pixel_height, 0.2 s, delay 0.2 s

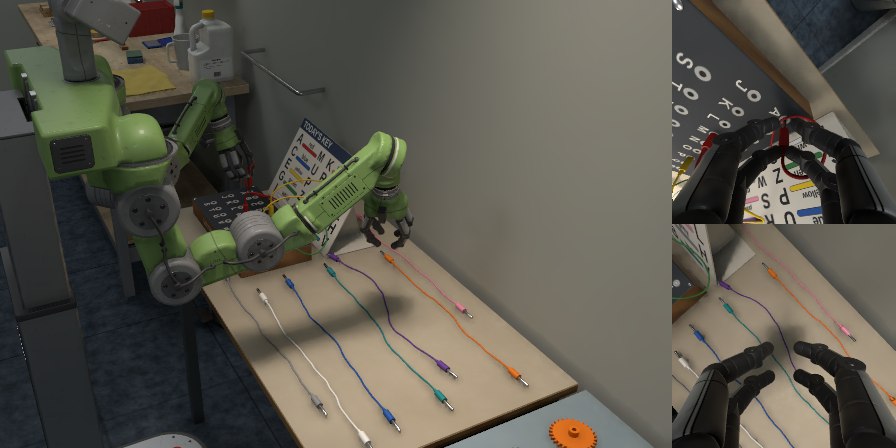R 124 845 1447, 8 94 32, 97 0 -24, 21, tips 18 -18 147, 18 19 146, -18 18 147, -18 -19 146. L -262 947 1980, 35 93 -12, 30 0 95, 11, tips 18 14 147, 18 -12 148, -18 -9 146, -18 9 147. Base. Camera 1051, 0 49 87, 100 -1 0

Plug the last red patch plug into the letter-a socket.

R386236207500500500501t500500500i500500500m500501500r500499500 L242168123t500501500i500500500m500512495r500490496 B500500500
